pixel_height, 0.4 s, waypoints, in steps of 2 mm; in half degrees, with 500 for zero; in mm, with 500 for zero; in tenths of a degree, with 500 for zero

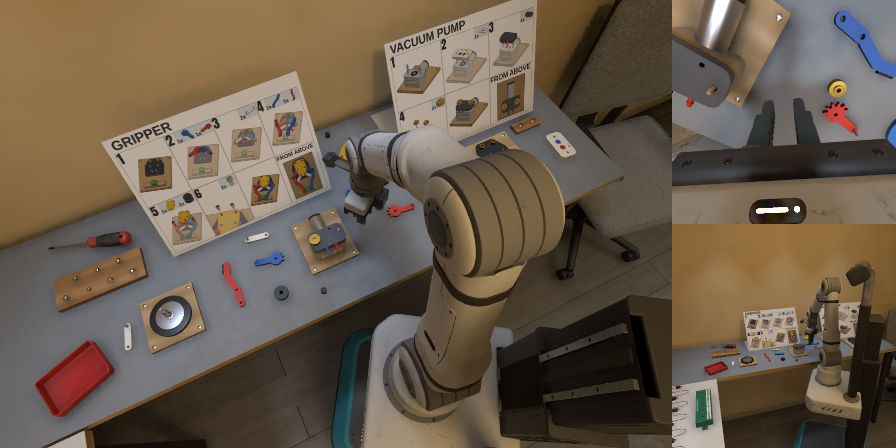R 39 778 436, 0 100 0, 47 0 88, 20. Base. Camera 1651, -3 88 47, 100 3 0

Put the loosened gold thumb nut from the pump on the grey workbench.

R373205428525512541517 B500500500
